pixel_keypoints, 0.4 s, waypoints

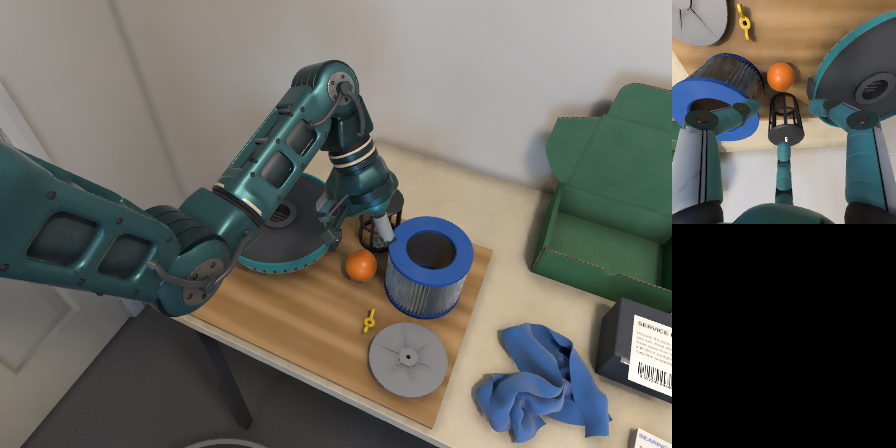R 43 -6 749, 8 44 90, -54 -74 41, 67, tips 0 -42 153, 36 21 153, -36 21 152. Base. Camera 747, -1 -63 -78

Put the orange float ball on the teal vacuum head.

R520527633535588626512530614t500499500i501500500m500500500 B500500500
